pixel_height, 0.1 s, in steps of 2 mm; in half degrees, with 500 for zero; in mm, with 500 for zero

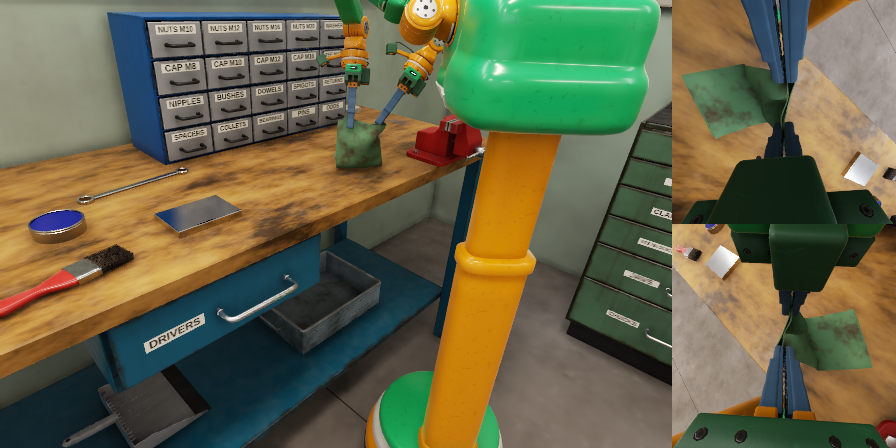R 122 273 1053, -56 79 -26, 9 36 93, 2. L 48 286 1060, -2 95 -33, -5 -33 -94, 3. Camera 1293, 2 48 88, 100 -4 0

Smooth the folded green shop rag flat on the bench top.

R380119509496499499498 L349122503495499503497
